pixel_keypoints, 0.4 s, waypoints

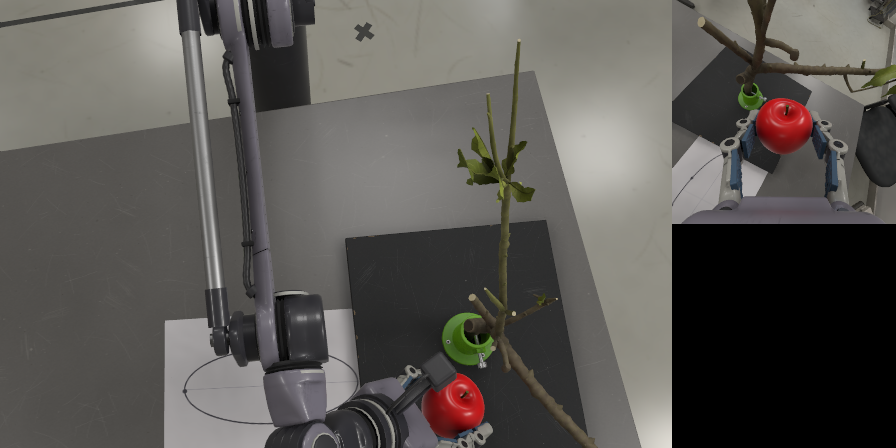R 126 192 762, 65 2 76, 52 72 -46, 61. Camera 998, 0 -30 -95

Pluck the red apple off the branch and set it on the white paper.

R408743622494713577501804584
